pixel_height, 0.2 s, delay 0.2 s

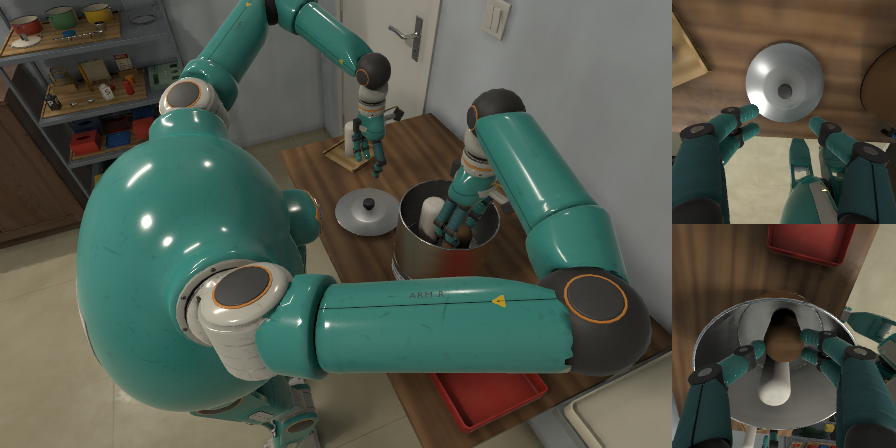R 212 525 463, 0 100 0, -80 0 -60, 38, tips 0 -29 145, 12 26 147, -12 26 147. L 65 594 748, 0 100 0, 38 0 -93, 55, tips 0 37 145, 12 -35 146, -12 -35 146. Base. Camera 770, -2 74 68, 100 3 0

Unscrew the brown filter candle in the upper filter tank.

R459228245500501500508t500497500i500506500m500505500 L368162176500500500501t500500500i500500500m500500500 B500500500
